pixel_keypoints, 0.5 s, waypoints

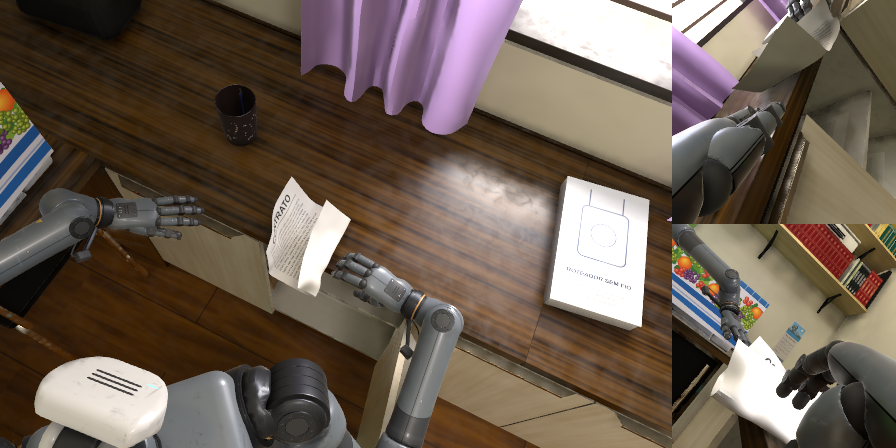R 29 128 1150, -64 -7 77, -54 -67 -51, 64, tips 17 7 124, 27 87 125, 6 87 125, -16 88 121. L -401 14 1198, 12 28 95, -96 28 3, 28, tips 58 -103 74, 33 -142 96, 6 -153 101, -22 -144 97. Camera 1883, 5 -43 -90

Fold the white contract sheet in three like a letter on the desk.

R531575520502590516481542512t500493500i501507500m500507500r500507500 L299484500316511500333505500t500500499i500500500m500500500
